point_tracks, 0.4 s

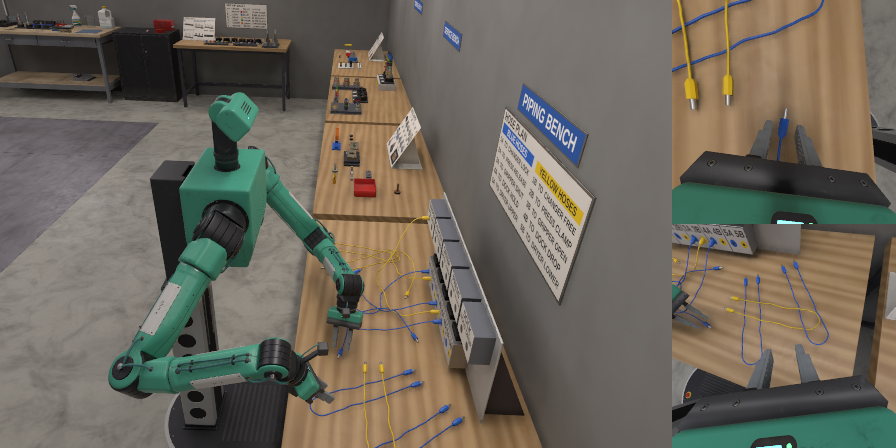R -26 418 1217, 53 57 63, 42 47 -78, 33. L 17 402 1619, -13 98 14, -96 -16 21, 33. Base. Camera 1184, 3 -87 -50
0: (296.6, 372.6, 1.142)
1: (320.3, 383.3, 1.238)
2: (328.8, 398.8, 1.196)
10: (345.1, 309.9, 1.601)
11: (332.4, 342.9, 1.624)
12: (347.9, 346.3, 1.613)
base: (0.000, 0.000, 0.000)

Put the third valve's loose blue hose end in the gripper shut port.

0: (296.6, 372.6, 1.142)
1: (320.3, 383.3, 1.238)
2: (328.9, 398.9, 1.196)
10: (345.4, 314.1, 1.612)
11: (332.8, 346.7, 1.635)
12: (348.1, 350.2, 1.624)
